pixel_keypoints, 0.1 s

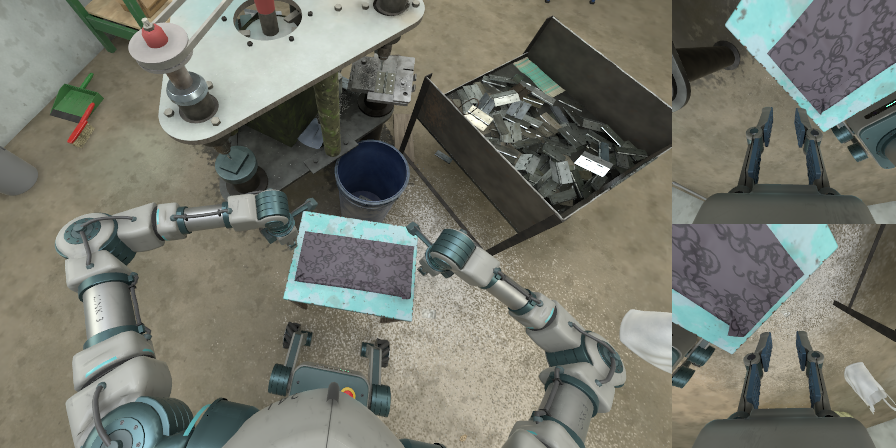R 255 115 764, 10 29 95, 77 -62 11, 32. L -135 46 788, 0 35 94, 59 75 -28, 29. Base. Head 10 69. Camera 1351, 0 -36 -93

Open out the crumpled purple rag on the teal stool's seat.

R587579507575590511588570504 L448524508462553505450531508 B500500500
